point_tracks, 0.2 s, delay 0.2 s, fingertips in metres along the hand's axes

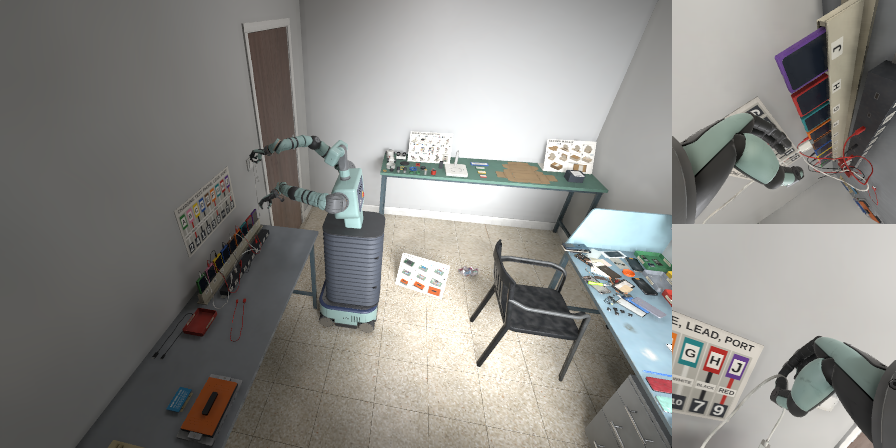R -517 -383 2053, -51 78 35, -77 -60 21, 0, tips 14 32 90, 16 43 92, 6 38 54. L -482 -112 2255, 0 78 -62, 100 -1 -1, 28, tips 12 -18 104, 17 -59 105, 4 -60 105. Base. Camera 2147, -1 -83 -55
0: (260.1, 144.5, 2.011)
1: (252.9, 162.1, 2.051)
2: (250.6, 160.3, 2.055)
3 thumb: (0.014, 0.032, 0.090)
4 index: (0.016, 0.043, 0.092)
5 middle: (0.006, 0.038, 0.054)
10: (266.5, 193.7, 2.329)
11: (267.8, 206.5, 2.255)
12: (260.7, 206.5, 2.255)
13 thumb: (0.012, -0.018, 0.104)
14 index: (0.017, -0.059, 0.105)
15 middle: (0.004, -0.060, 0.105)
base: (0.000, 0.000, 0.000)

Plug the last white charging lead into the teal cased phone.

0: (260.0, 144.5, 2.011)
1: (252.9, 162.2, 2.051)
2: (250.5, 160.4, 2.055)
3 thumb: (0.015, 0.036, 0.089)
4 index: (0.017, 0.039, 0.090)
10: (267.5, 193.1, 2.329)
11: (268.5, 205.9, 2.254)
12: (261.4, 206.0, 2.255)
13 thumb: (0.012, -0.019, 0.104)
15 middle: (0.003, -0.060, 0.105)
